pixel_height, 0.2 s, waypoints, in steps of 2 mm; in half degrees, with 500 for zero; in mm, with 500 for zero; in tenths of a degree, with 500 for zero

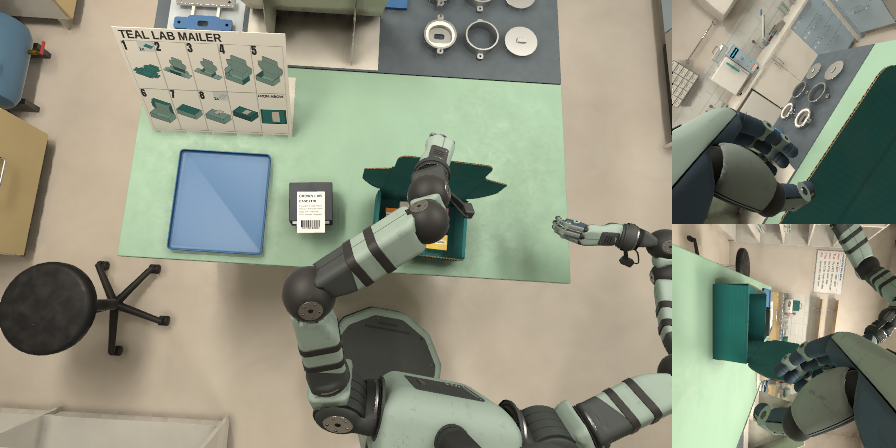R 589 947 173, -43 68 60, -90 -30 -31, 32, tips 13 22 104, 17 65 105, 4 68 105, -11 68 103. L 223 777 281, 8 98 20, -34 21 -92, 25, tips 12 -20 105, 18 -57 105, 4 -57 106, -11 -58 102. Base. Camera 1964, 1 98 18, 100 -1 0

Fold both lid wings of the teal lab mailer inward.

R525203522546450502508t500492501i500501500m500497500r500499500 L433156591500499500496t500499499i500501500m500500499r500501500 B500500500
